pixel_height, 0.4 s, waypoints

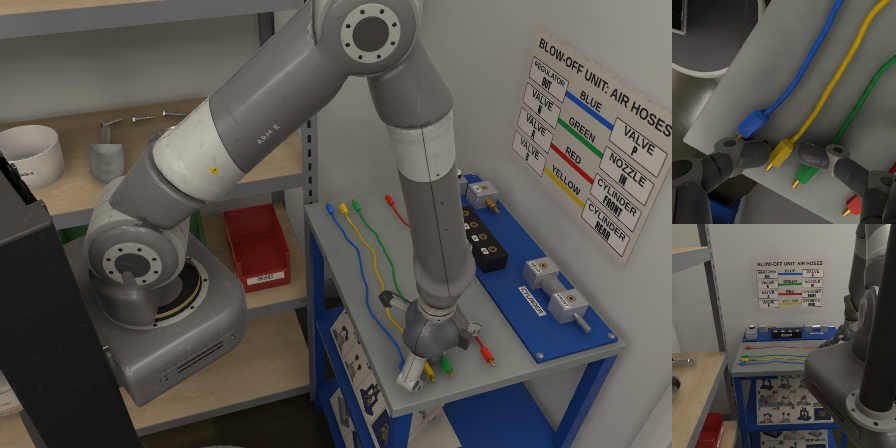R 172 866 630, 3 100 5, 61 -5 79, 26, tips 0 -25 157, 30 125 156, 0 23 160, -30 125 156. Base. Camera 870, 1 64 77, 100 -1 0

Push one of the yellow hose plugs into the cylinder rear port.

R426369002500500500491t500504501i500500500m500494500r500500500 B500500500
